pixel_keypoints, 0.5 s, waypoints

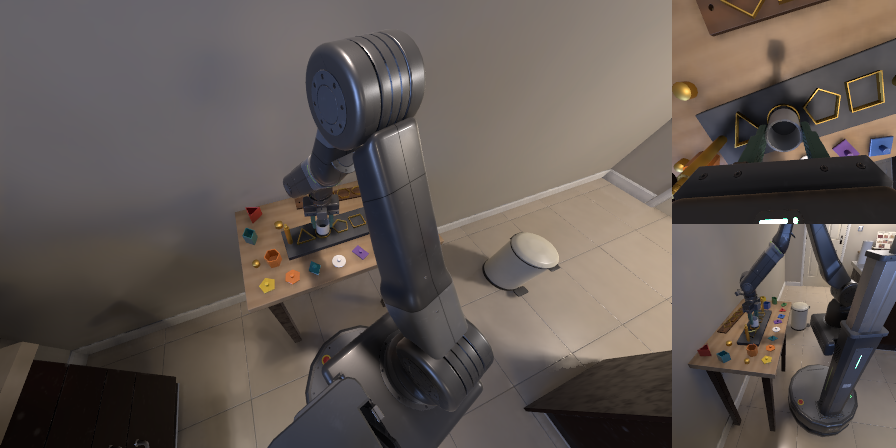R -47 -1 789, 0 61 79, 99 -9 7, 47. Base. Head 54 52. Camera 1519, 0 -61 -79

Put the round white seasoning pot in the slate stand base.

R484468518478503517493501515 B500500500
